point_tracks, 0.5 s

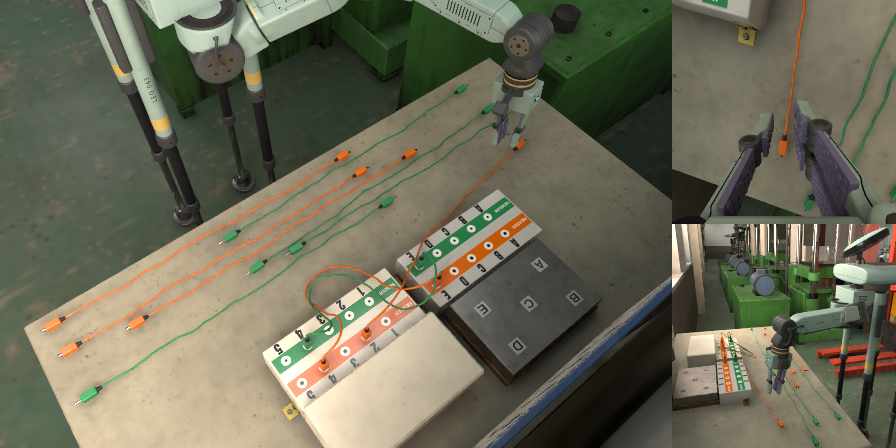R 379 -194 1175, 9 62 78, -78 -44 45, 21. Base. Camera 1009, 1 -52 -86
0: (515.8, 91.1, 1.082)
1: (515.3, 138.8, 1.166)
2: (498.1, 131.9, 1.184)
base: (0.000, 0.000, 0.000)

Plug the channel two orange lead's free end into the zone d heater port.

0: (533.8, 95.3, 1.111)
1: (530.7, 131.8, 1.213)
2: (515.9, 122.2, 1.228)
